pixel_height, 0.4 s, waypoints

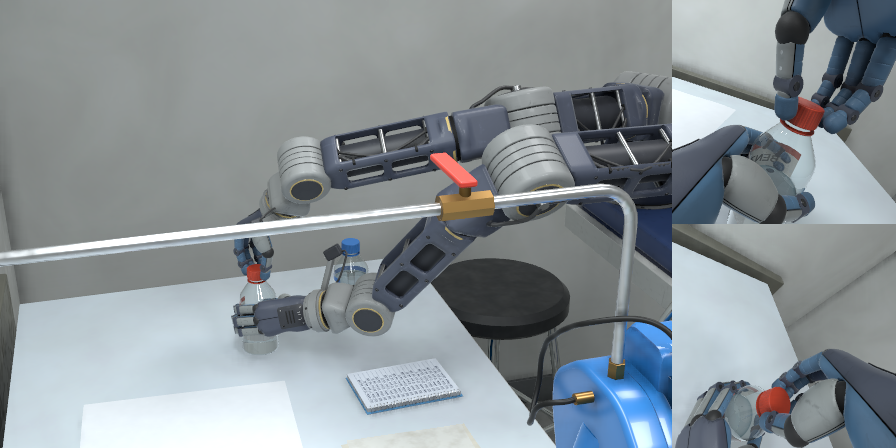R -141 649 1378, 0 100 1, -70 -1 71, 21, tips 10 22 104, 17 56 105, 3 56 105, -11 49 102. L -149 723 1395, -52 33 79, 83 1 55, 35, tips 13 -15 103, 18 -62 104, 4 -64 105, -10 -69 102. Camera 787, -1 38 92, 100 2 0

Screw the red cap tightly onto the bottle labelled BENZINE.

R255269139500506500485t513536482i500476490m501487495r500501500 L253309059500500499485t501465488i499519496m500509497r500507499
